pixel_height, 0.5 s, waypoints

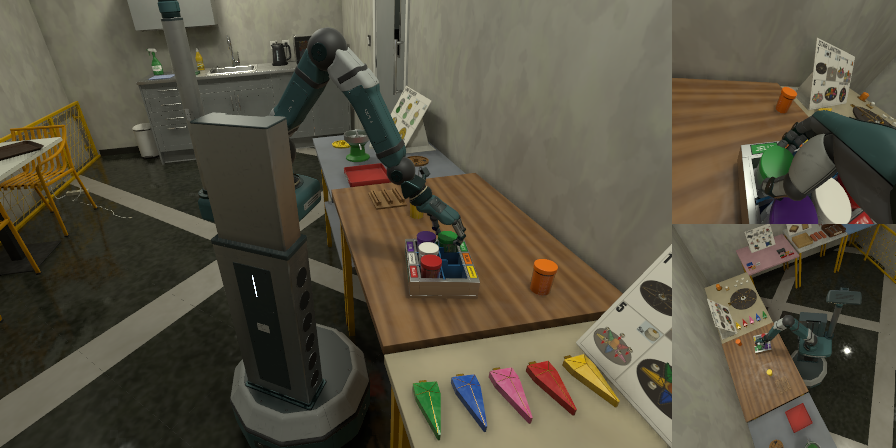R 283 596 937, 23 95 21, 68 0 -73, 46, tips 15 14 124, 21 75 125, 4 76 125. Base. Camera 691, -3 50 87, 100 6 0

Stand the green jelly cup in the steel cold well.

R447235094500500500505t500496500i500503500m500503500 B500500500
